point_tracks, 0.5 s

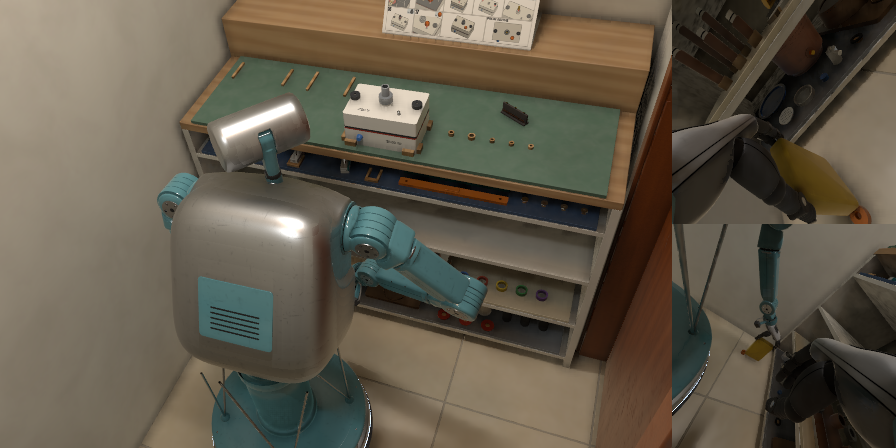R 15 206 1924, 3 62 78, -78 -47 40, 26, tips 15 26 125, 21 67 125, 4 67 125. L -287 247 2271, -2 61 79, -36 74 -57, 96, tips 14 7 124, 21 -104 123, 4 -104 127. Base. Camera 1984, -10 -66 -74
0: (338.9, 269.4, 1.830)
1: (346.0, 296.1, 1.915)
2: (333.9, 288.2, 1.933)
3: (0.015, 0.026, 0.125)
4: (0.021, 0.067, 0.125)
5: (0.004, 0.067, 0.125)
10: (250.5, 274.7, 2.176)
11: (246.2, 306.7, 2.238)
12: (260.4, 280.3, 2.304)
13: (0.014, 0.007, 0.124)
14: (0.021, -0.104, 0.123)
15: (0.004, -0.104, 0.127)
base: (0.000, 0.000, 0.000)

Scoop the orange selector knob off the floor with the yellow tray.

3: (0.016, 0.026, 0.124)
10: (250.8, 274.3, 2.177)
11: (247.5, 304.3, 2.244)
12: (259.9, 281.3, 2.301)
13: (0.016, -0.015, 0.127)
14: (0.021, -0.094, 0.126)
15: (0.005, -0.088, 0.128)
